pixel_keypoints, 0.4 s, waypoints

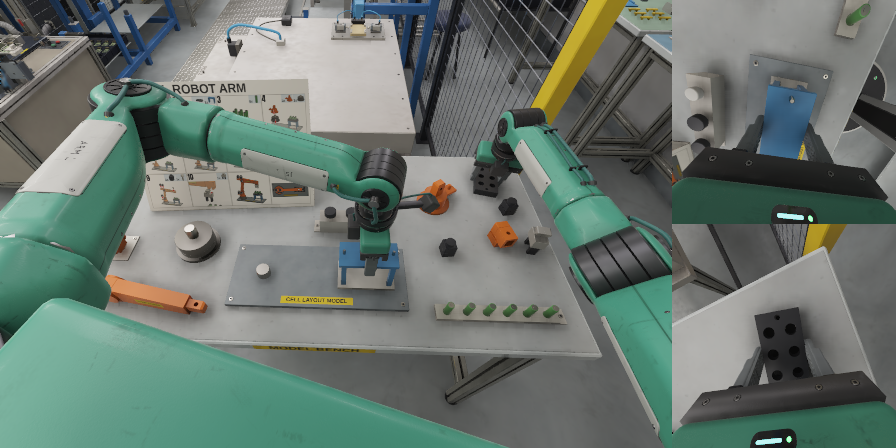R 414 -127 866, 7 40 91, 96 22 -17, 58. L 66 64 624, 1 62 79, -3 79 -62, 55. Base. Head 17 52. Camera 622, 0 -61 -79

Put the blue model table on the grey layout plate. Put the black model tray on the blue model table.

R666390500636426499661433501 L537490500533578490531519509 E499500
